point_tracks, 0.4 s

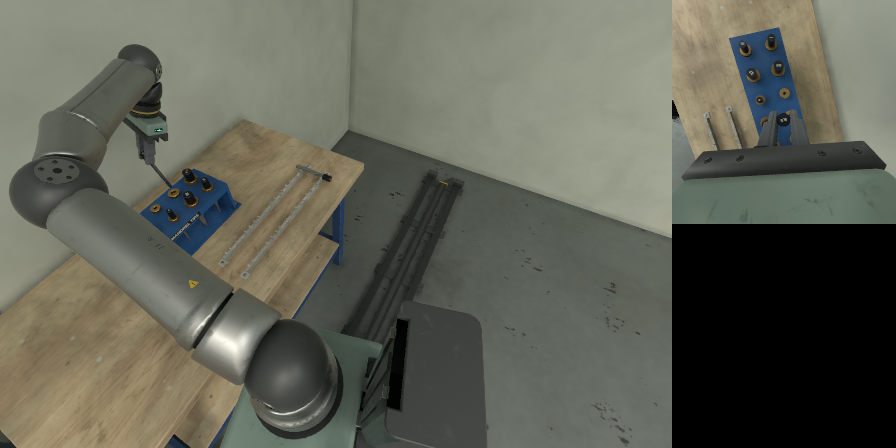R -480 -170 768, -33 71 62, -76 -59 27, 16. Base. Camera 827, 0 -60 -80
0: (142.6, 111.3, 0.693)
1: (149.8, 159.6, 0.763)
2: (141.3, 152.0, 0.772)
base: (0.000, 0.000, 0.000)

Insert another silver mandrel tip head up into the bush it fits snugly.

0: (125.3, 120.4, 0.703)
1: (127.4, 167.6, 0.762)
2: (124.6, 163.5, 0.771)
